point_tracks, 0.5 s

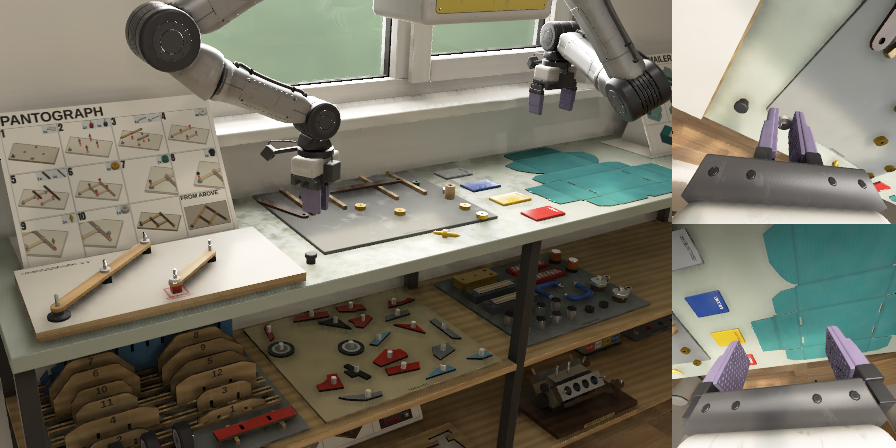R 539 -294 1833, -2 93 38, 87 -17 47, 94. L -41 -39 1436, -2 93 38, 52 -31 79, 16. Base. Camera 600, 2 -93 -38
0: (556.4, 57.5, 1.788)
1: (533.1, 108.1, 1.806)
2: (566.2, 103.8, 1.860)
10: (314.7, 144.4, 1.391)
11: (319.4, 200.7, 1.450)
12: (309.3, 206.1, 1.422)
base: (0.000, 0.000, 0.000)

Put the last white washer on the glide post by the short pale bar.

0: (556.4, 57.3, 1.788)
1: (533.2, 107.9, 1.806)
2: (566.2, 103.5, 1.860)
10: (247.1, 154.4, 1.324)
11: (249.5, 214.0, 1.379)
12: (247.8, 217.9, 1.361)
